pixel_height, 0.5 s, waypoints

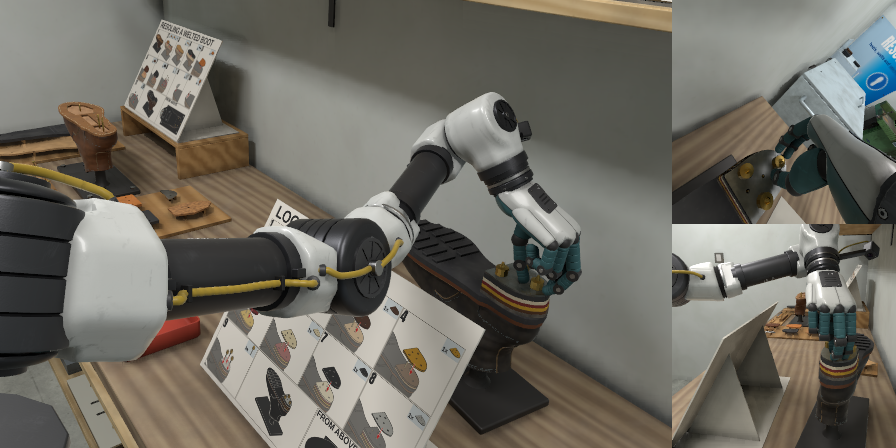R 292 420 712, 0 100 0, 81 0 -58, 21, tips 15 28 125, 24 65 125, 6 65 126, -10 40 66, -22 40 59. Base. Camera 658, 2 44 90, 100 -4 0

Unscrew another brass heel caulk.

R537277238500496500486t500508500i500496500m500494499r500500500l500500499 B500500500
